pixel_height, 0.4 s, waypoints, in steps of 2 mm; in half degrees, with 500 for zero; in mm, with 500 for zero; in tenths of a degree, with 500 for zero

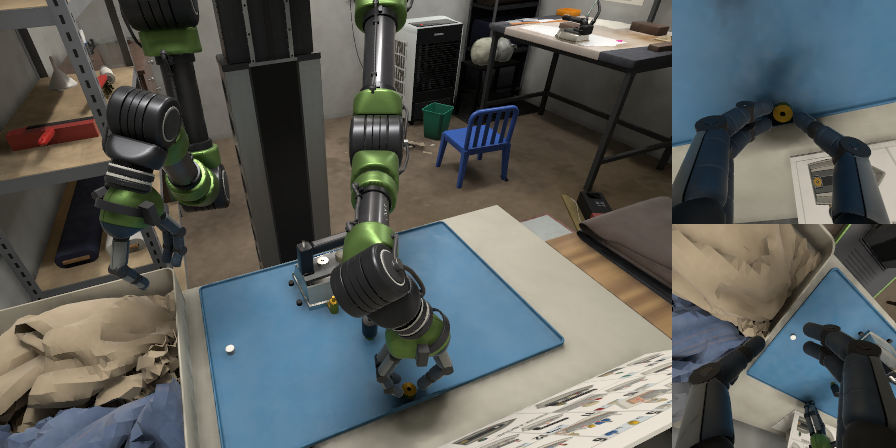R -304 428 481, 0 100 1, 45 -1 89, 41, tips 0 -30 145, 12 29 147, -12 29 146. L 93 584 369, -2 100 0, 100 2 2, 23, tips 0 19 144, 12 -20 145, -12 -21 146. Base. Camera 1419, -2 59 81, 100 4 0

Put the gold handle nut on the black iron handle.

R156268495500500500501t500500500i500500500m500500500 L409386410500500500505t500504502i500498501m500498501 B500500500
